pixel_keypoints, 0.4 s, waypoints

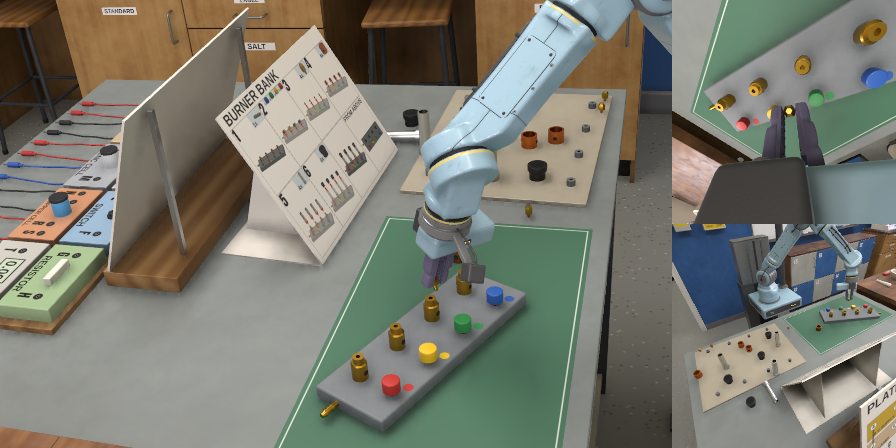R 132 73 1274, -12 79 61, 84 -24 48, 12. Base. Camera 860, -11 -85 -52

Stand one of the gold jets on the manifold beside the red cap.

R577559438534631459548618459
